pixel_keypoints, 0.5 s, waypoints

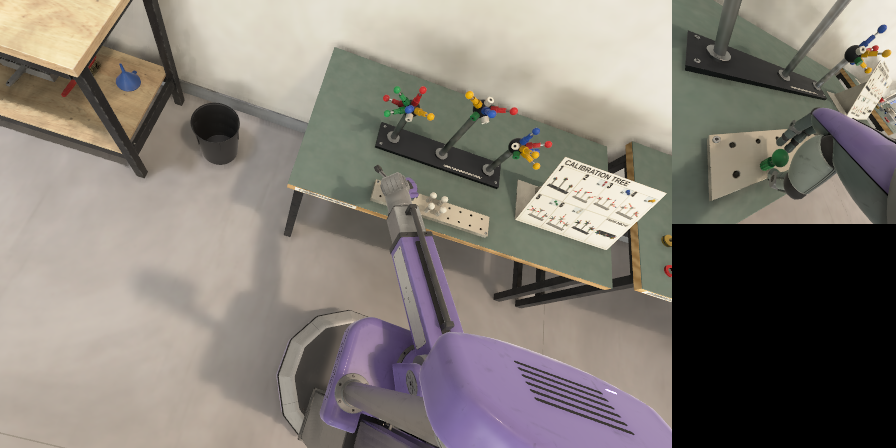R 222 -108 1352, -20 33 92, 84 -42 34, 33, tips 15 24 122, 24 72 123, 6 71 123, -9 31 79, -18 33 70. Base. Camera 1960, 20 -33 -92

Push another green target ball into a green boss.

R572432499555457501564451498t500507500i500496500m500493500r500500500l500500500 B500500500
